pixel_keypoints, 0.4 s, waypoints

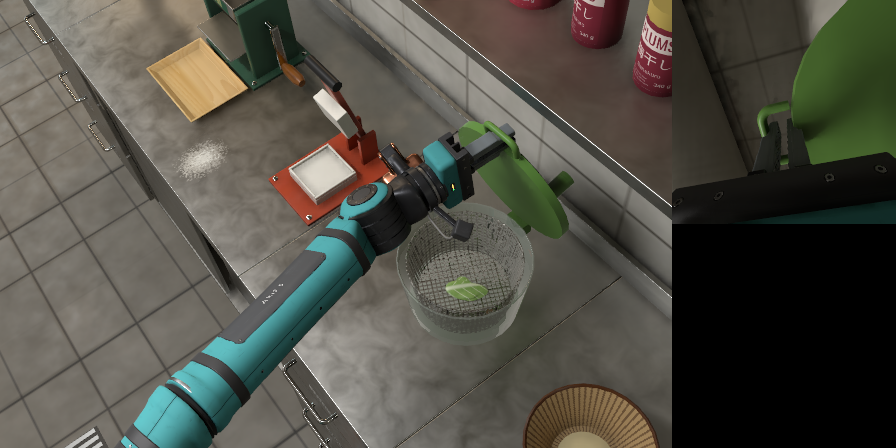R 244 -126 1171, 84 -53 8, 23 49 84, 10. Camera 2164, -13 -55 -82

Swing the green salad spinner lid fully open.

R624385485694325503691352506
